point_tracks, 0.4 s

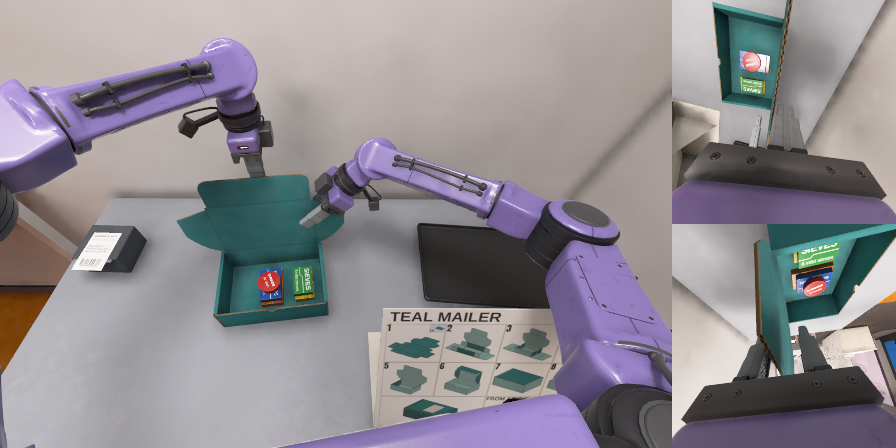R -68 -23 692, -70 50 51, 12 79 -60, 40. L -160 -101 607, 0 60 80, -12 -79 60, 0. Base. Head -9 53. Camera 739, 0 -60 -80
0: (342.4, 184.0, 0.630)
1: (305.0, 203.2, 0.710)
2: (306.5, 223.2, 0.674)
10: (242.0, 122.8, 0.511)
11: (256.9, 170.5, 0.613)
12: (256.5, 177.3, 0.601)
base: (0.000, 0.000, 0.000)
head: (-0.157, 0.924)

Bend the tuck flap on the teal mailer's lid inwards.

0: (342.6, 183.9, 0.630)
1: (305.6, 209.5, 0.698)
2: (306.2, 216.3, 0.686)
10: (242.1, 122.8, 0.512)
11: (257.0, 170.4, 0.613)
12: (256.6, 177.2, 0.601)
